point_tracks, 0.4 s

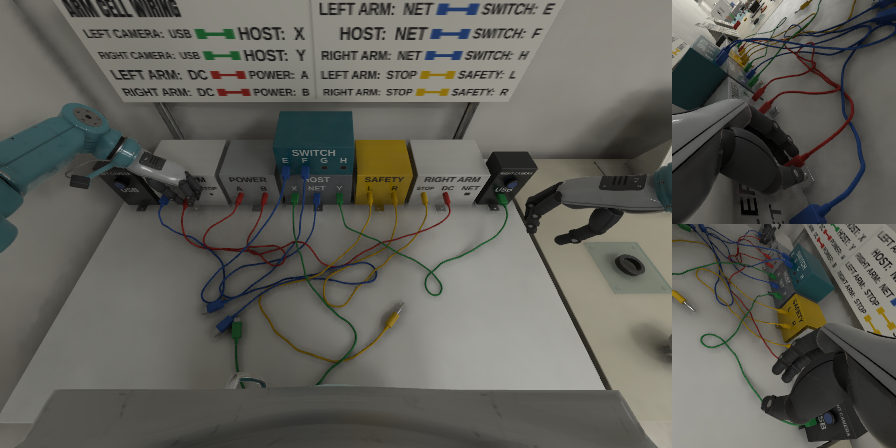R 359 12 446, 0 57 82, -77 -53 36, 28, tips 16 25 124, 24 68 125, 7 69 125. L -365 -59 643, 0 54 84, -100 1 -1, 12, tips 15 -31 125, 23 -58 126, 6 -58 125. Base. Head 0 55. Camera 547, 0 -57 -82
0: (608.7, 180.0, 0.347)
1: (563.2, 237.7, 0.438)
2: (533.1, 222.5, 0.455)
3: (0.016, 0.025, 0.124)
4: (0.024, 0.068, 0.125)
5: (0.007, 0.069, 0.125)
10: (156.8, 163.0, 0.542)
11: (178.5, 199.0, 0.643)
12: (191.5, 198.8, 0.643)
13: (0.015, -0.031, 0.125)
14: (0.023, -0.058, 0.126)
15: (0.006, -0.058, 0.125)
base: (0.000, 0.000, 0.000)
head: (0.001, 0.965)

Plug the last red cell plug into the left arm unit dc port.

0: (608.8, 179.8, 0.347)
1: (563.2, 237.5, 0.437)
2: (533.4, 222.4, 0.455)
3: (0.016, 0.026, 0.124)
10: (157.7, 164.9, 0.545)
11: (181.1, 200.0, 0.647)
12: (189.5, 200.0, 0.647)
13: (0.017, -0.055, 0.117)
14: (0.022, -0.046, 0.121)
15: (0.006, -0.049, 0.121)
